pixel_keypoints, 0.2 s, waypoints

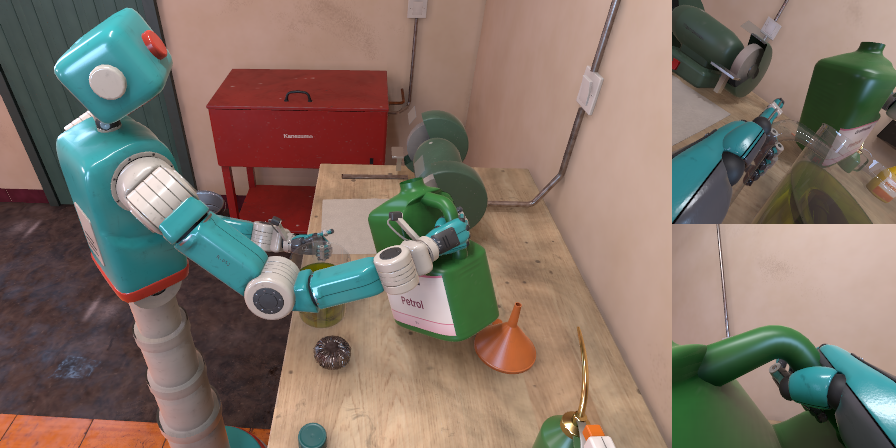R 209 -13 824, 37 -38 85, 83 -27 -48, 0, tips 24 43 67, 13 23 47, 4 22 47, -6 19 44, -14 19 43. L -22 67 1004, 50 50 -70, -86 31 -40, 0, tips 44 -63 52, 14 -30 48, 3 -30 49, -8 -29 48, -19 -31 49. Camera 1657, -1 -80 -60

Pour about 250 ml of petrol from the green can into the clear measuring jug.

R607530499614490499625485499t498503498i501508489m500507490r500509491l500509486 L463502500484548501493543501t499499501i500500497m500499497r500500497l500500499
